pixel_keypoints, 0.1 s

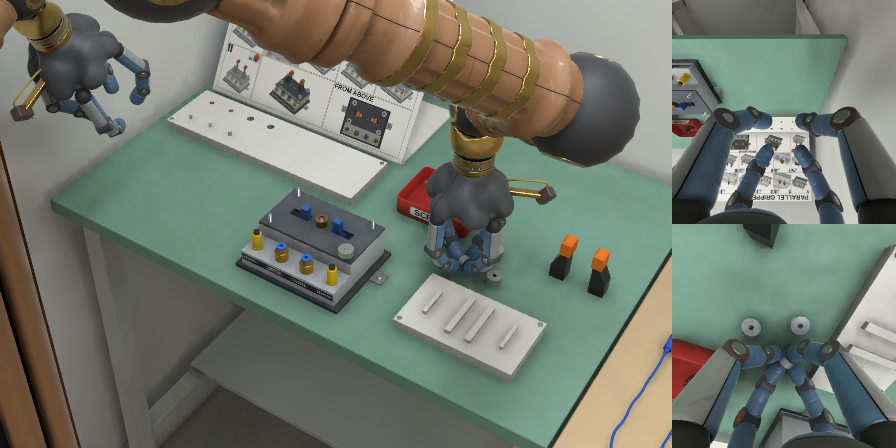R 195 53 1580, 0 75 66, -83 36 -42, 18, tips 0 -19 177, 19 0 177, 1 19 177, -11 -1 173. L -335 -181 1541, 26 41 87, -94 33 12, 50, tips 0 35 179, 35 0 179, 0 -35 179, -34 0 179. Base. Camera 1102, 0 -75 -66

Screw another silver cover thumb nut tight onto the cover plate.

R631461500630547498619554502t500511494i487500492m503488494r502500499 L240253500258330500298308500t500500499i500500500m500500500r500500500 B500500500
